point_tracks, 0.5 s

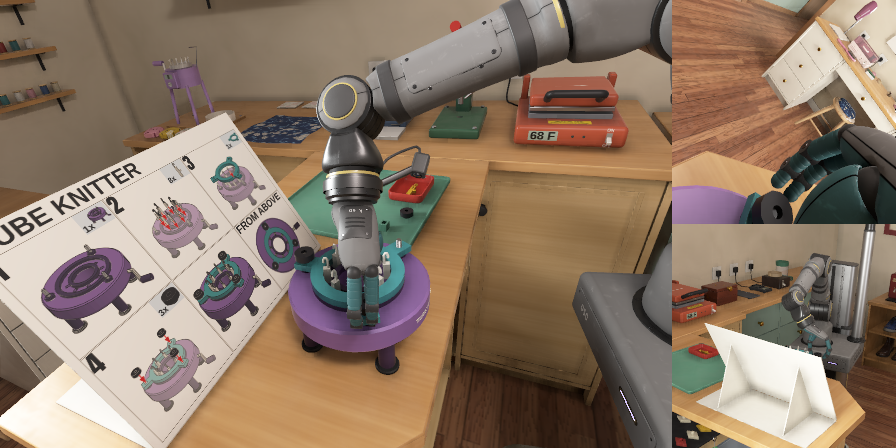R 37 89 435, 10 85 52, -13 53 -84, 37, tips 13 15 104, 18 64 105, 3 64 106. Base. Camera 425, -11 -85 -52
0: (359.6, 210.2, 0.373)
1: (368.4, 284.4, 0.459)
2: (365.6, 319.3, 0.412)
3: (0.013, 0.015, 0.104)
4: (0.018, 0.064, 0.105)
5: (0.003, 0.064, 0.106)
base: (0.000, 0.000, 0.000)

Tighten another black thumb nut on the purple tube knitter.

0: (359.3, 210.4, 0.373)
1: (368.1, 287.2, 0.456)
2: (366.1, 316.3, 0.416)
3: (0.013, 0.020, 0.104)
4: (0.018, 0.060, 0.105)
5: (0.003, 0.058, 0.105)
